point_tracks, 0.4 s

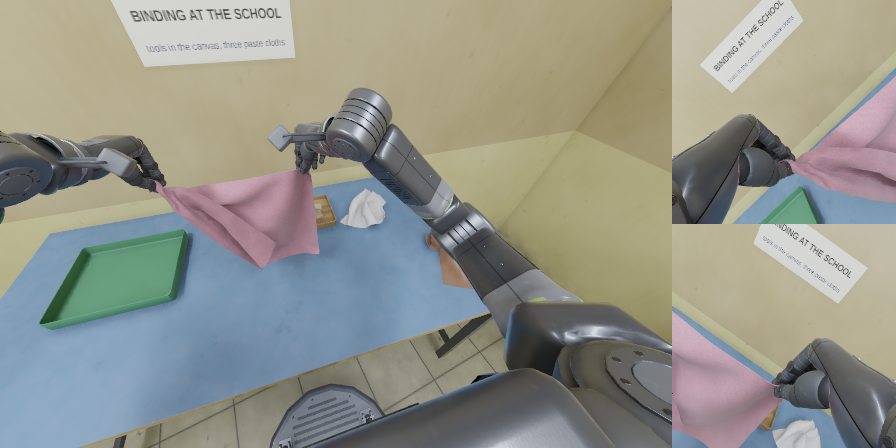R -72 -125 505, -25 47 85, -38 -85 36, 0, tips 14 43 125, 23 49 125, 4 50 125, -12 47 122, -28 50 110. L -345 -78 439, -6 40 91, 5 92 -40, 0, tips 14 -40 125, 21 -52 126, 3 -50 126, -12 -47 121, -28 -49 109. Base. Camera 663, 0 -69 -73
0: (311.4, 120.2, 0.403)
1: (303.8, 169.9, 0.501)
2: (300.8, 162.9, 0.509)
3: (0.014, 0.043, 0.125)
4: (0.023, 0.049, 0.125)
5: (0.004, 0.050, 0.125)
6: (-0.012, 0.047, 0.122)
7: (-0.028, 0.050, 0.110)
10: (99.9, 135.3, 0.329)
11: (153.2, 186.9, 0.435)
12: (155.9, 178.1, 0.443)
13: (0.014, -0.040, 0.125)
14: (0.021, -0.052, 0.126)
15: (0.003, -0.050, 0.126)
16: (-0.012, -0.047, 0.121)
17: (-0.028, -0.049, 0.109)
base: (0.000, 0.000, 0.000)

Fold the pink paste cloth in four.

0: (310.2, 115.1, 0.396)
1: (304.8, 165.9, 0.496)
2: (301.6, 158.9, 0.503)
3: (0.017, 0.060, 0.119)
4: (0.020, 0.040, 0.121)
5: (0.004, 0.046, 0.123)
7: (-0.028, 0.049, 0.110)
10: (102.1, 137.1, 0.333)
11: (152.4, 187.9, 0.438)
12: (154.8, 179.0, 0.446)
13: (0.017, -0.059, 0.119)
14: (0.020, -0.041, 0.122)
15: (0.004, -0.046, 0.124)
17: (-0.028, -0.050, 0.109)
